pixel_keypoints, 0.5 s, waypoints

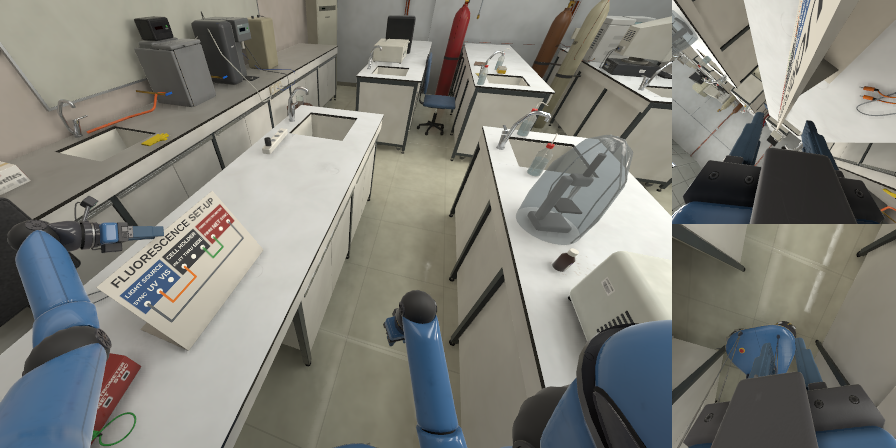R 175 327 729, -2 65 76, 98 -14 14, 31. L -527 26 738, 57 -1 82, -81 15 57, 54. Base. Head -11 43. Camera 801, 0 -73 -69

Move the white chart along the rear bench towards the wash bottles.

R569647500 L284514557329513544339509555
